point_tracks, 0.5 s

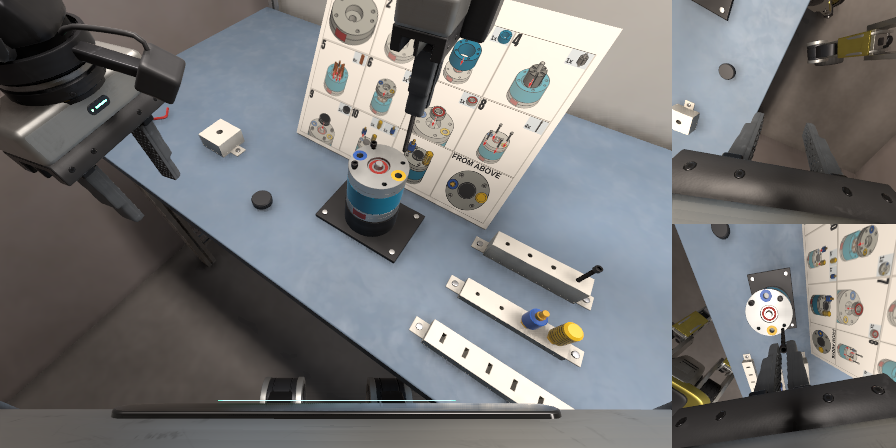R 94 -141 338, 1 54 84, 52 -72 46, 9. L -199 -38 317, 0 54 84, -36 78 -50, 50. Base. Head 0 57. Camera 441, 0 -54 -84
0: (453.1, -35.9, 0.238)
1: (413.5, 105.6, 0.332)
2: (423.3, 92.1, 0.345)
10: (59.5, 80.1, 0.216)
11: (123.3, 212.3, 0.299)
12: (168.5, 164.3, 0.335)
base: (0.000, 0.000, 0.000)
head: (0.000, 1.000)

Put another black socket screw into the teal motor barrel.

0: (449.1, -14.9, 0.249)
1: (413.0, 113.7, 0.346)
2: (419.7, 104.4, 0.355)
10: (60.1, 79.8, 0.216)
11: (123.8, 212.1, 0.299)
12: (168.9, 164.1, 0.335)
head: (0.000, 0.998)
